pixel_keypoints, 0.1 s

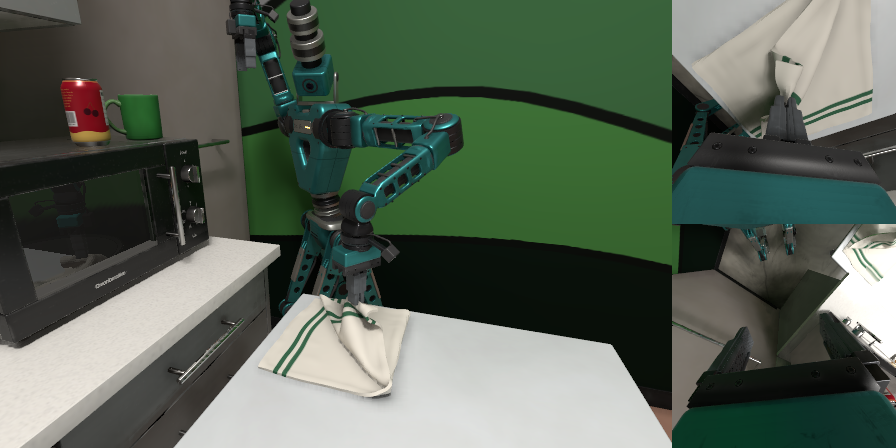R -262 -462 1073, 0 95 31, 45 28 -85, 94. L 44 161 814, 0 95 32, -82 18 -54, 4. Camera 1259, 0 -95 -31

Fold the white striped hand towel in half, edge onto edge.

R407193500 L505533486502611490508608483
